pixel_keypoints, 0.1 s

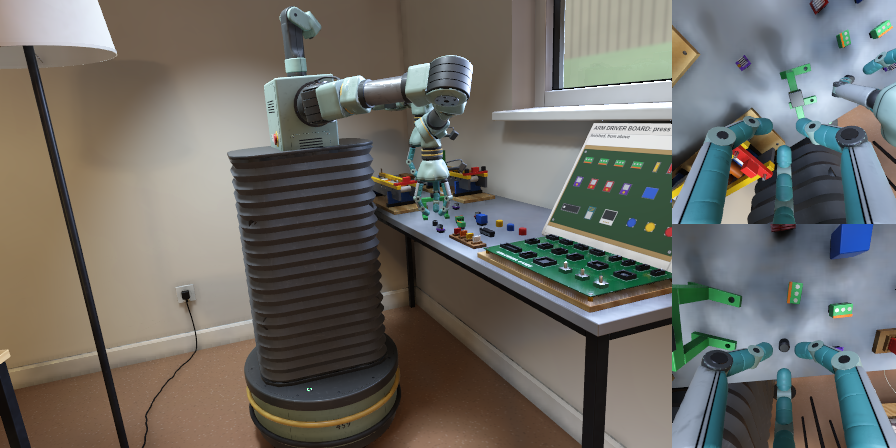R 289 -41 1358, 10 97 24, -35 26 -90, 30, tips 0 -23 146, 20 11 147, -20 12 146. L 286 -159 1469, 10 96 25, 13 23 -96, 32, tips 0 24 146, 20 -12 146, -21 -12 147. Base. Camera 1093, -10 -97 -24

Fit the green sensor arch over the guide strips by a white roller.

R595418500598475503596483497t500500500i500500500m500500500 L594381489596440485594435492t500499500i500500500m500500499 B500500500
